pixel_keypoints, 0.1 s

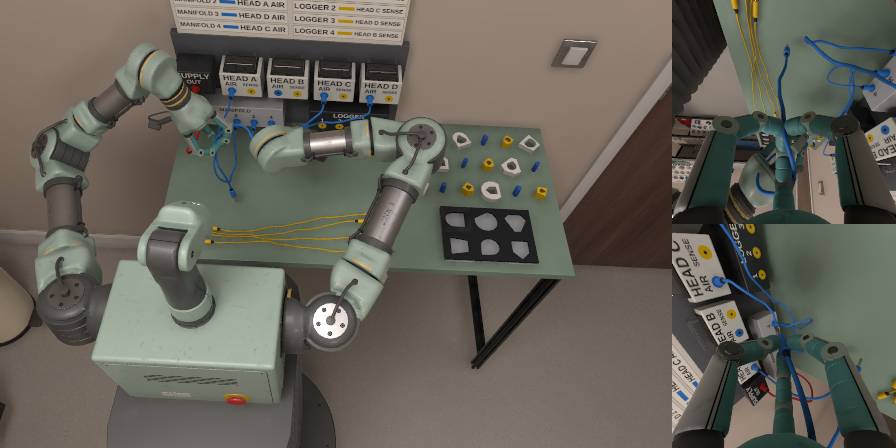R -120 -190 1253, 0 -20 98, -69 71 14, 9, tips 0 -13 146, 11 6 146, -11 6 145. L -262 -177 1191, 38 51 77, -50 -59 63, 0, tips 0 9 133, 7 -4 134, -4 -3 133. Base. Camera 2035, 5 -53 -85

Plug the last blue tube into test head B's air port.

R440383511448363506444373508t500509495i488493493m512494493 L350330501380380501384385502t500495496i491505494m506505494 B500500500
